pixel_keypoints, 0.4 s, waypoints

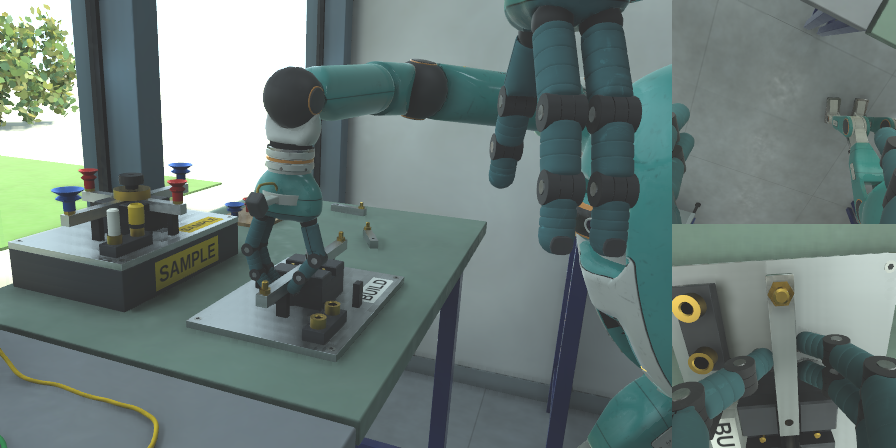R -69 74 747, -8 96 27, -92 -17 35, 15, tips 0 -16 145, 12 16 147, -12 16 146. L 113 -20 327, -3 96 26, 3 -26 96, 126, tips 0 75 145, 12 -74 147, -12 -74 147. Base. Camera 1150, 3 -96 -26

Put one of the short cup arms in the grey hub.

R452435496463574494432564499t500494500i500505500m500505500 L725122500 B500500500
